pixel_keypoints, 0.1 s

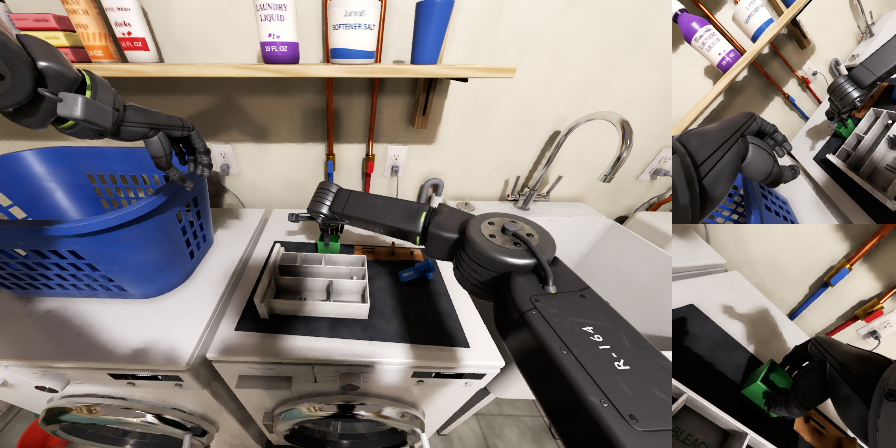R -23 41 638, 0 80 60, 7 -59 80, 37, tips 13 15 105, 18 64 106, 3 64 105, -10 64 102, -23 60 92. L -212 -72 338, 7 68 73, -32 71 -63, 18, tips 13 -24 105, 18 -55 105, 4 -55 105, -10 -55 102, -23 -57 91. Base. Camera 480, 0 -80 -59

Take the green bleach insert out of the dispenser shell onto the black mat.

R490464496490530491492508502t500499500i500502500m500502500r500503500l500502500 L304295499349440495369416503t501500500i501500500m500500500 B500500500
